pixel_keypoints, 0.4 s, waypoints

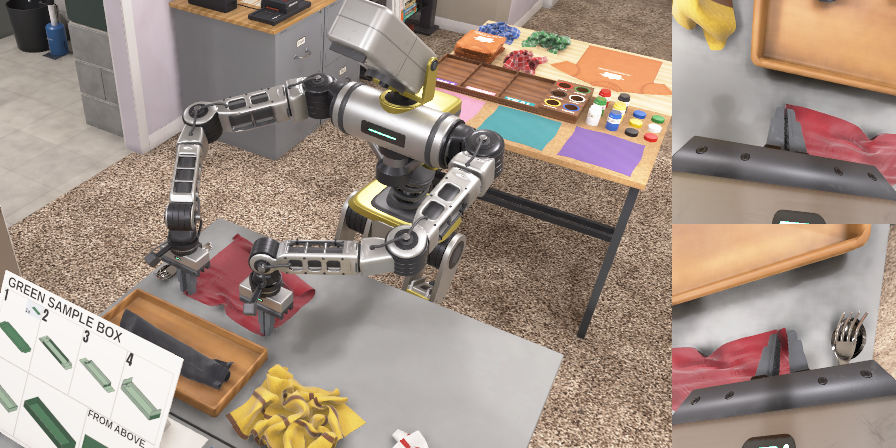R -354 152 1650, -5 81 59, -86 -34 39, 13. L -154 233 1544, -4 80 60, -86 -34 39, 2. Base. Camera 1952, 5 -80 -59

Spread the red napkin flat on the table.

R349537501356598502349592501 L430594500425650501436658499 B500500500
